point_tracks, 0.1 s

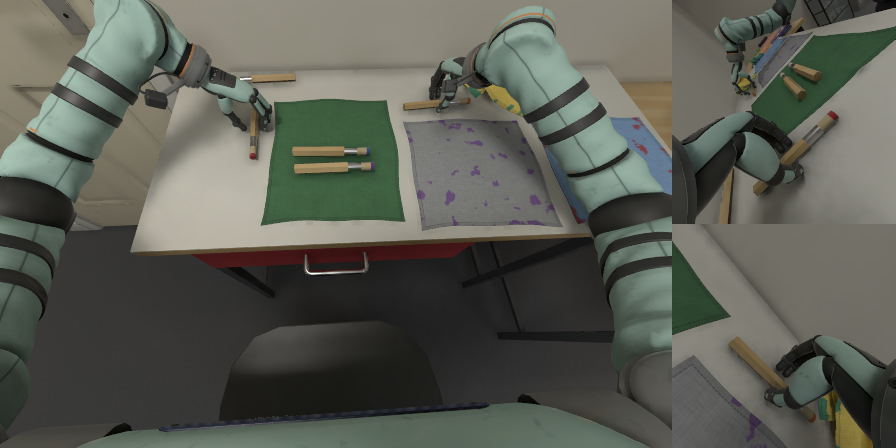R 222 -270 539, -3 35 94, -14 -93 34, 27, tips 13 20 105, 18 59 105, 3 59 105. L -170 -201 501, 5 40 91, -99 11 1, 27, tips 13 -20 104, 18 -59 106, 3 -60 105. Base. Head -3 52. Camera 1243, 1 -41 -91
0: (465.1, 43.0, 0.427)
1: (439.5, 107.7, 0.531)
2: (433.5, 91.6, 0.547)
3: (0.013, 0.020, 0.105)
4: (0.018, 0.059, 0.105)
5: (0.003, 0.059, 0.105)
10: (224.2, 66.1, 0.392)
11: (240.0, 125.5, 0.502)
12: (262.9, 122.9, 0.501)
13: (0.013, -0.020, 0.104)
14: (0.018, -0.059, 0.106)
15: (0.003, -0.060, 0.105)
base: (0.000, 0.000, 0.000)
head: (-0.058, 0.902)

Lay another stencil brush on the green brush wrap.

0: (464.7, 43.8, 0.428)
1: (439.2, 108.1, 0.533)
2: (433.3, 92.3, 0.548)
3: (0.013, 0.021, 0.105)
4: (0.018, 0.058, 0.105)
5: (0.003, 0.058, 0.105)
10: (224.6, 66.7, 0.393)
11: (240.5, 125.8, 0.503)
12: (262.9, 123.3, 0.503)
13: (0.013, -0.021, 0.104)
14: (0.018, -0.057, 0.105)
15: (0.003, -0.058, 0.105)
base: (0.000, 0.000, 0.001)
